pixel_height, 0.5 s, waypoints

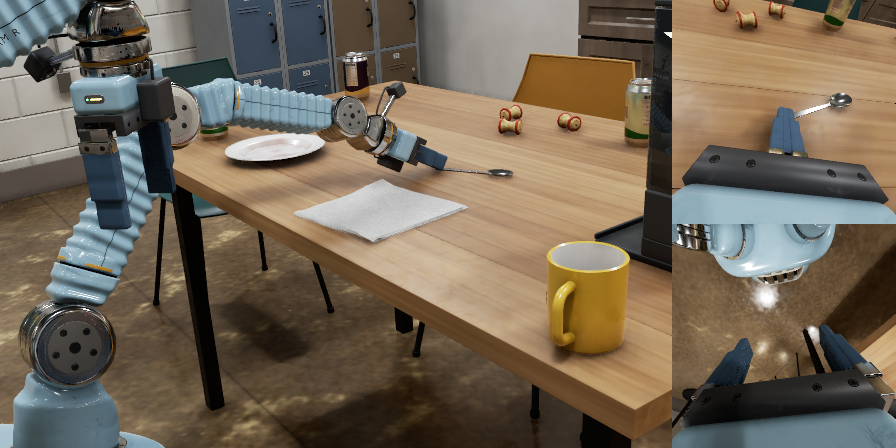R -213 232 743, 0 100 0, 21 0 98, 94. L 152 419 1416, 77 51 40, 46 0 -89, 0. Camera 439, -3 35 94, 100 8 0

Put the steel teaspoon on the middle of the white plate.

R138196207500500500500 L422166018498500504501
